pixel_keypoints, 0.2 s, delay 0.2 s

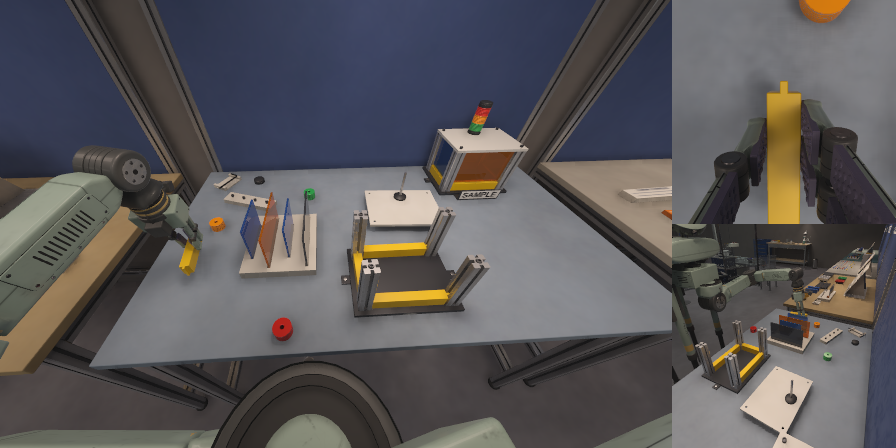R -374 42 574, -5 54 84, 98 -16 15, 21. Base. Camera 500, 0 -71 -70

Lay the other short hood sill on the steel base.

R323475479346519484359516481
